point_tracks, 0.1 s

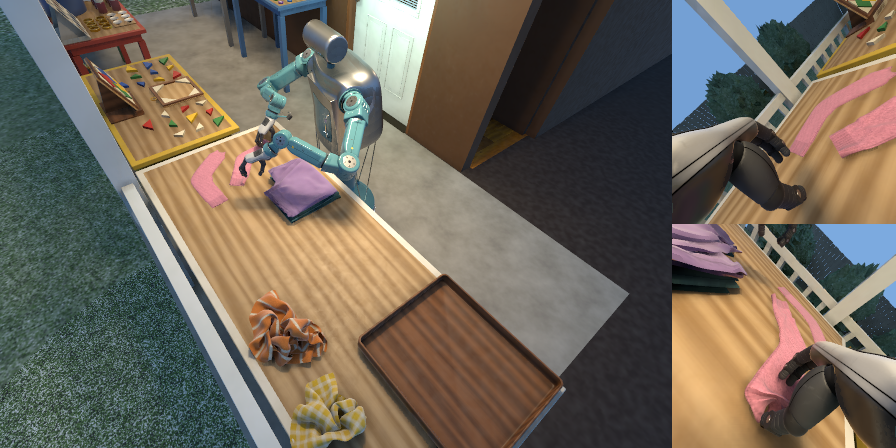R -358 -421 1818, -3 63 77, -70 53 -47, 50, tips 15 14 124, 21 80 125, 4 80 125. L -361 -221 1513, -23 65 72, 94 -3 33, 46, tips 15 -16 124, 21 -77 125, 4 -77 125. Base. Camera 1970, 4 -64 -77
0: (263.6, 122.6, 1.726)
1: (271.7, 139.4, 1.835)
2: (261.0, 145.2, 1.802)
3: (0.015, 0.014, 0.124)
4: (0.021, 0.080, 0.125)
5: (0.004, 0.080, 0.125)
10: (253.6, 149.8, 1.426)
11: (259.6, 172.1, 1.524)
12: (244.2, 171.9, 1.502)
13: (0.015, -0.016, 0.124)
14: (0.021, -0.077, 0.125)
15: (0.004, -0.077, 0.125)
base: (0.000, 0.000, 0.000)

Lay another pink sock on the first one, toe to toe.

0: (263.4, 121.6, 1.721)
1: (271.5, 138.6, 1.830)
2: (260.8, 144.3, 1.797)
10: (252.8, 150.2, 1.425)
11: (258.9, 172.5, 1.523)
12: (243.4, 172.2, 1.501)
13: (0.015, -0.017, 0.124)
15: (0.004, -0.078, 0.125)
